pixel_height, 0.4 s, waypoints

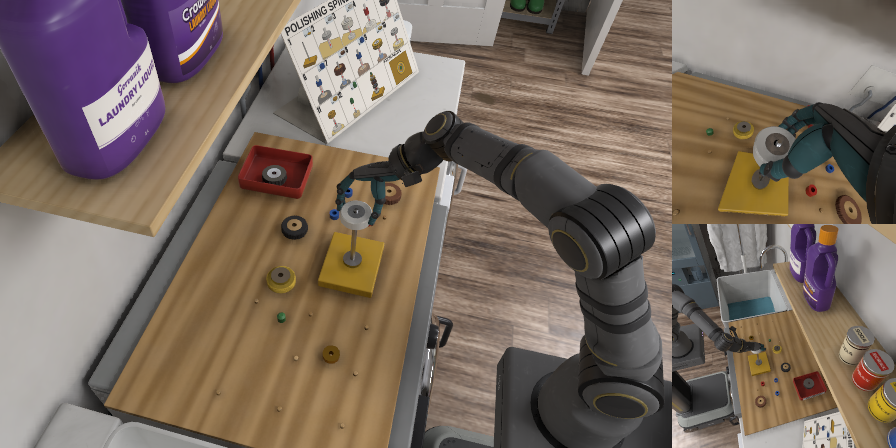R 56 718 636, -24 90 -37, -83 1 56, 50, tips 13 7 105, 20 69 105, 6 70 105. Base. Camera 902, 2 76 64, 100 -3 0

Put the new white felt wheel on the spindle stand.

R354237106500500500485t501517498i499490499m500491498 B500500500
